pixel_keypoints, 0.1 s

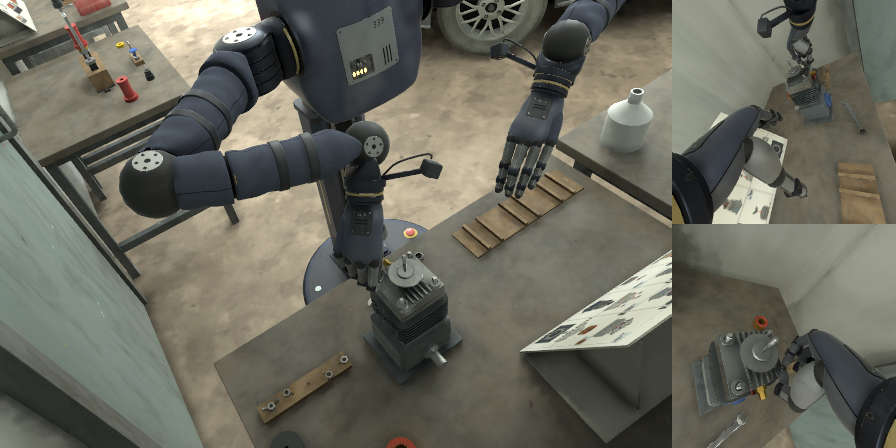R 67 87 840, 16 66 74, -23 75 -62, 2, tips 17 35 105, 19 59 108, 7 45 71, -10 41 63, -22 41 57. L 316 -96 894, 2 75 66, 52 -57 64, 96, tips 15 14 122, 21 -109 123, 4 -109 124, -13 -109 121, -28 -107 100. Base. Camera 894, -16 -66 -74

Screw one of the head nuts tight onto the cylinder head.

R531507500540566502538586498t502499500i499501500m500500500r500500500l500500500 L691327500t500500500i500500500r500500500l500500499 B500500500
